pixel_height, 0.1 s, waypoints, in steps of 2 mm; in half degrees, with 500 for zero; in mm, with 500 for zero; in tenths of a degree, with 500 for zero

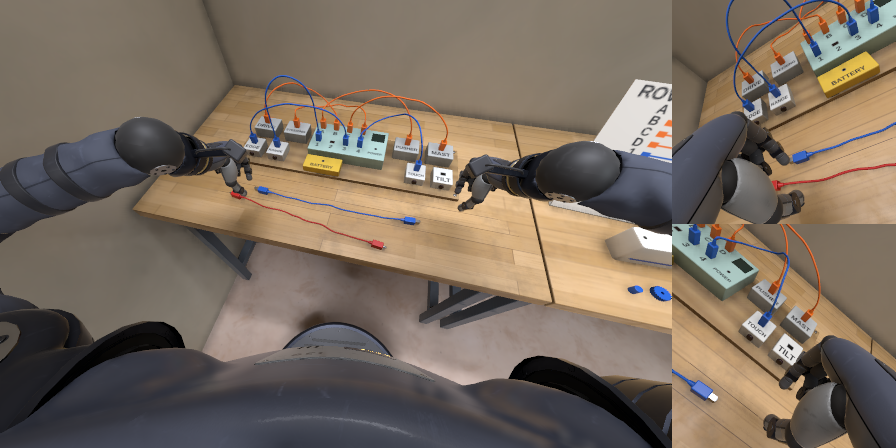R 273 410 311, -8 100 1, 8 0 100, 17, tips 15 24 125, 15 70 125, 6 43 74, -10 41 65, -21 39 59. L -206 410 352, 9 100 0, -8 0 -100, 17, tips 15 -25 125, 15 -69 126, 7 -44 74, -10 -40 66, -21 -39 59. Base. Camera 1297, 0 86 51, 100 0 0

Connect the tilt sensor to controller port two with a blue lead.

R459196444500500500501t500499500i501499500m500501500r500500498l501500499 L244182443500500502499t500500500i500500500m500500500r500500500l500499499 B500500484
